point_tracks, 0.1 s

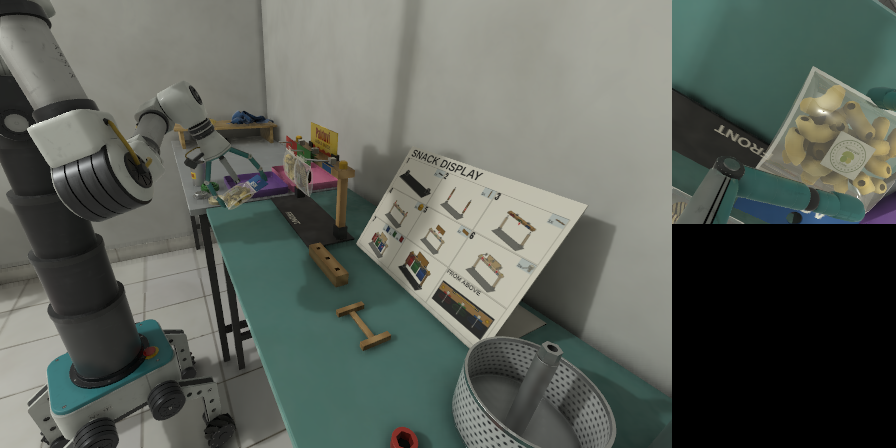R -259 -81 915, 37 72 58, -47 -40 79, 131, tips 0 53 155, 69 40 199, -72 41 199. Base. Camera 441, 4 -89 -45
0: (222.9, 160.7, 0.845)
1: (253.4, 204.1, 0.855)
2: (240.5, 187.3, 0.974)
3: (0.000, 0.053, 0.155)
4: (0.069, 0.040, 0.199)
5: (-0.072, 0.041, 0.199)
base: (0.000, 0.000, 0.000)

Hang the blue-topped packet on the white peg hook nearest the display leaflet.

0: (219.9, 163.5, 0.809)
1: (258.6, 201.8, 0.828)
2: (246.1, 186.3, 0.936)
4: (0.054, 0.038, 0.201)
5: (-0.057, 0.039, 0.201)
